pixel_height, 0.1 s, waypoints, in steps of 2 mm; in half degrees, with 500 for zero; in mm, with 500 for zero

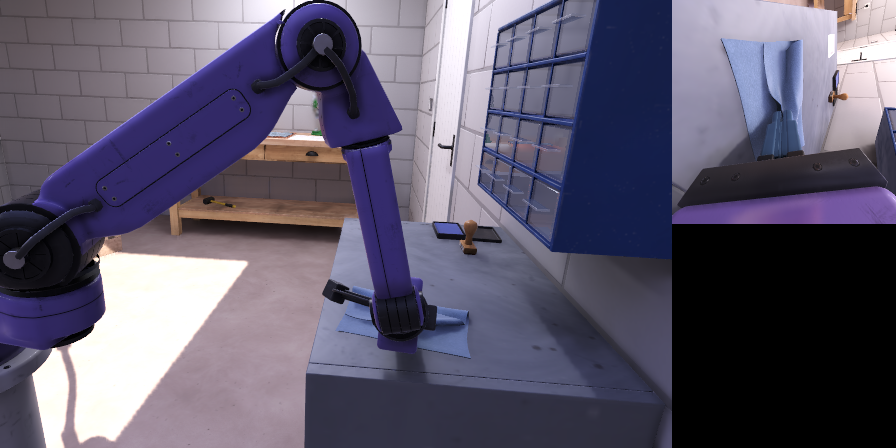R 114 329 601, 19 51 84, 11 -86 50, 2. Camera 1254, 1 29 96, 100 -4 0

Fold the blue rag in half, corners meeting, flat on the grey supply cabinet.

R400325463491500502499
